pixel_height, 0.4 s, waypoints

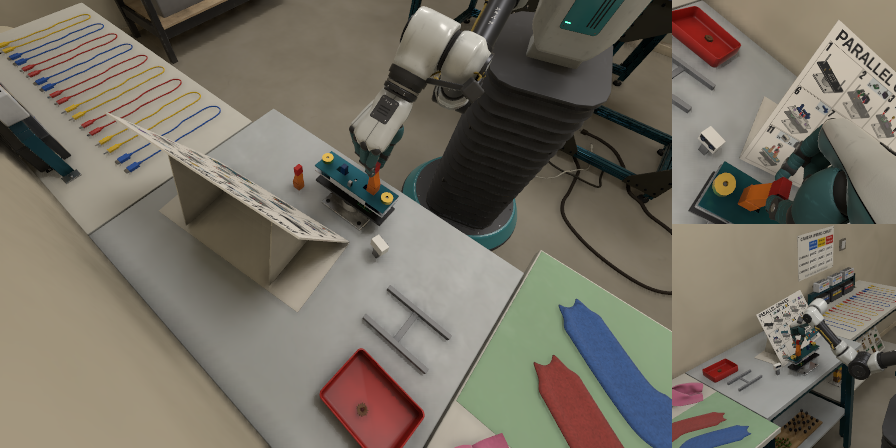R 86 459 390, -1 100 -1, -67 -1 -74, 5, tips 15 32 124, 16 59 125, 7 45 63, -10 43 56, -22 42 51. Base. Camera 630, 2 87 50, 100 -2 0

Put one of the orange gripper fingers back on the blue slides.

R374167169500500500495t501514495i502487495m500500500r500500500l501499501 B500500500
